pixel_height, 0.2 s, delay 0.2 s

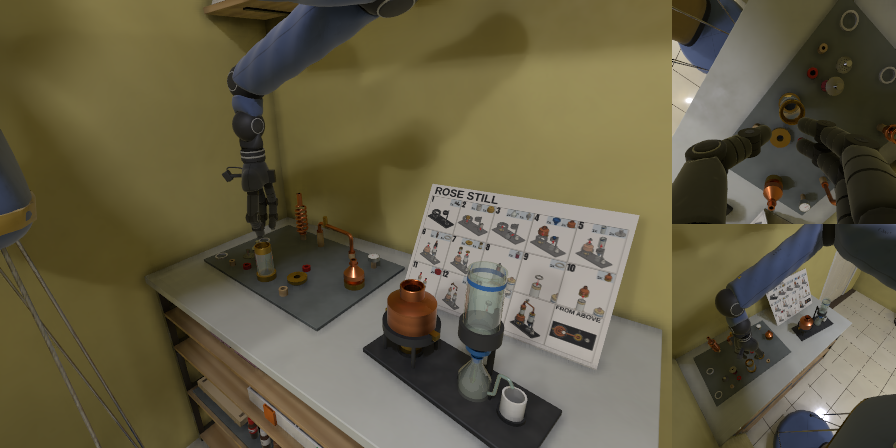R -215 357 871, 0 100 0, 13 0 99, 33, tips 0 -28 176, 15 27 178, -15 28 178. Base. Camera 535, -2 38 92, 100 5 0

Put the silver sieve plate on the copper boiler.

R251221163503506499498t500501500i500498500m500498500 B500500500
